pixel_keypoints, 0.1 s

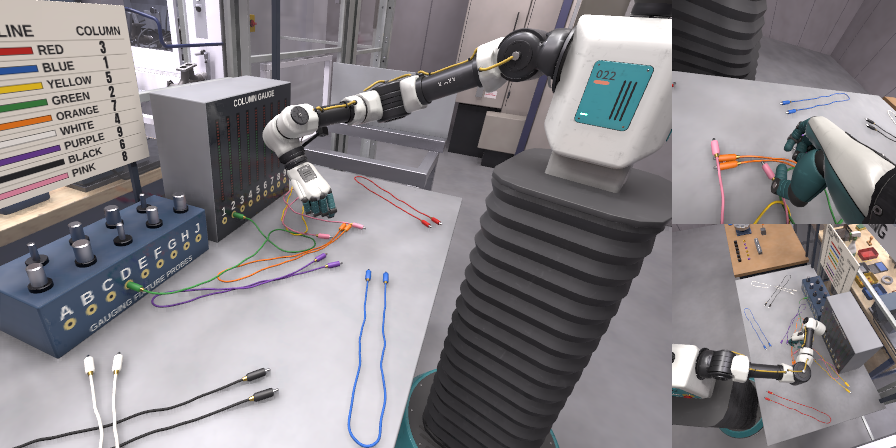R -31 -24 948, 15 78 61, 55 44 -71, 10, tips 17 29 107, 18 66 108, 7 43 74, -10 40 66, -21 39 59. Base. Camera 515, 8 -87 -48

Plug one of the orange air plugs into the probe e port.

R484428509488485508494490516t500500500i499500500m500500500r500500500l500500500 B500500500
